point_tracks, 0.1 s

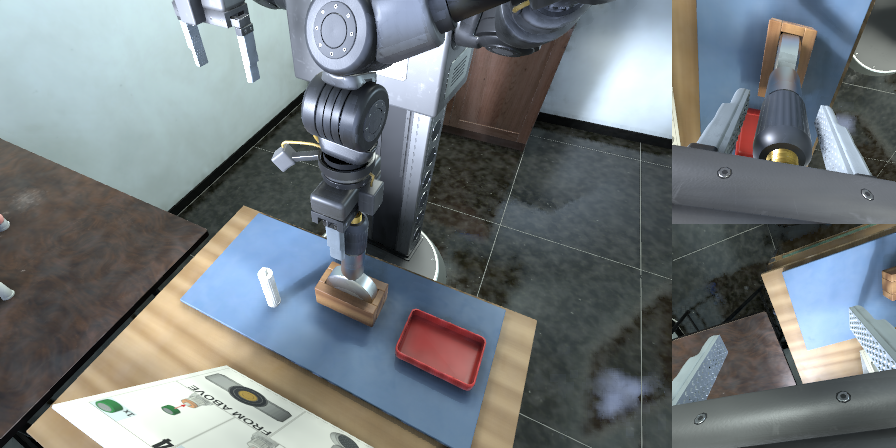R -183 -263 604, 4 67 74, 83 39 -40, 110. L 19 17 551, 4 67 74, 49 -66 57, 60. Camera 623, -4 -67 -74
0: (201.6, -20.2, 0.515)
1: (197.6, 55.9, 0.630)
2: (253.8, 73.0, 0.579)
10: (346.2, 172.9, 0.462)
11: (359.6, 217.0, 0.573)
12: (334.9, 253.0, 0.528)

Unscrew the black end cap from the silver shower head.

0: (201.7, -20.3, 0.515)
1: (197.7, 55.8, 0.630)
2: (253.8, 72.8, 0.579)
10: (346.4, 172.7, 0.461)
11: (369.0, 222.6, 0.564)
12: (325.5, 246.0, 0.537)
